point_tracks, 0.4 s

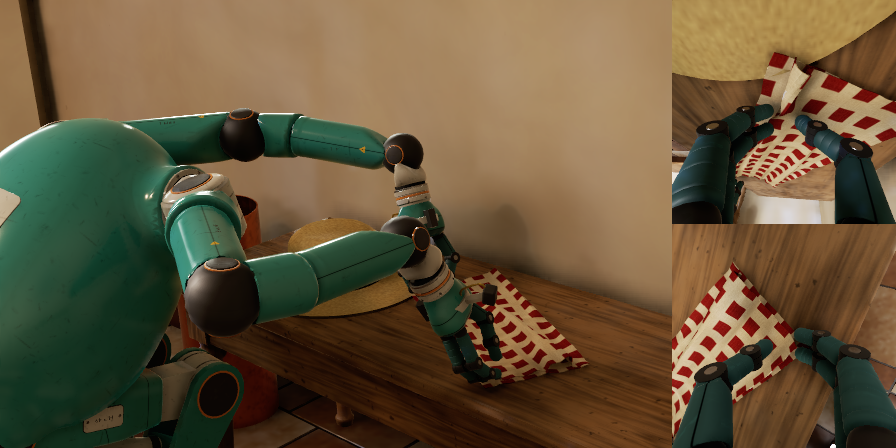R 222 199 1615, 55 75 37, -35 61 -71, 23, tips 0 -21 145, 12 19 147, -12 19 146. L 170 108 1902, 24 97 -1, 83 -20 52, 22, tips 0 20 145, 12 -19 146, -12 -19 147. Camera 1243, -8 -94 -34
0: (446.1, 301.3, 1.570)
1: (493.0, 351.1, 1.630)
2: (485.5, 371.7, 1.600)
3: (0.000, -0.021, 0.145)
4: (0.012, 0.019, 0.147)
5: (-0.012, 0.019, 0.146)
10: (417.7, 218.3, 1.903)
11: (444.6, 283.9, 1.913)
12: (425.2, 289.7, 1.891)
13: (0.000, 0.020, 0.145)
14: (0.012, -0.019, 0.146)
15: (-0.012, -0.019, 0.147)

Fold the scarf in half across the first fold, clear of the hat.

0: (454.7, 280.9, 1.562)
1: (496.1, 336.2, 1.622)
2: (487.8, 355.7, 1.590)
5: (-0.012, 0.020, 0.146)
10: (413.9, 204.9, 1.894)
11: (443.1, 270.1, 1.904)
12: (423.5, 276.4, 1.882)
13: (0.000, 0.021, 0.146)
15: (-0.012, -0.018, 0.146)
